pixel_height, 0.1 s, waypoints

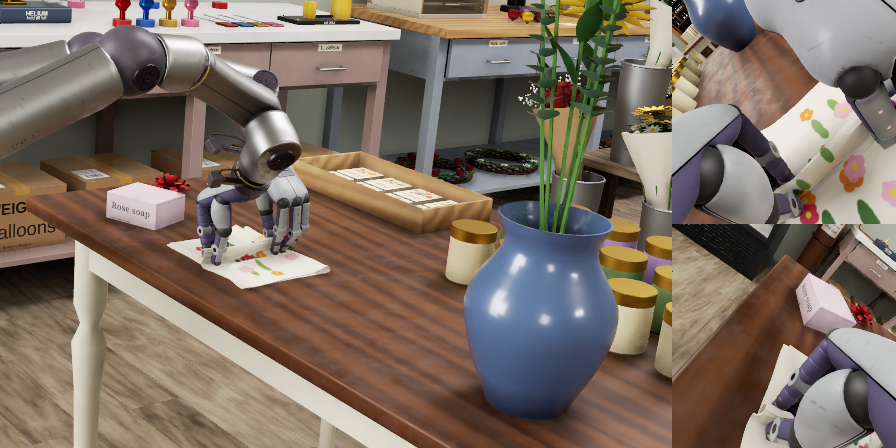R -146 609 1754, -2 100 -1, -59 -1 80, 0, tips 16 40 137, 23 55 138, 5 56 137, -12 53 134. L -44 608 1834, 4 100 2, -61 1 79, 0, tips 16 -40 138, 23 -57 138, 5 -54 139, -12 -53 134. Camera 626, 3 29 96, 100 -10 0

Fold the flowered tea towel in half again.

R209245029500500501501t505532486i498481492m500493496r500500500 L274236029499500501500t504467485i499518491m500511494r499499500
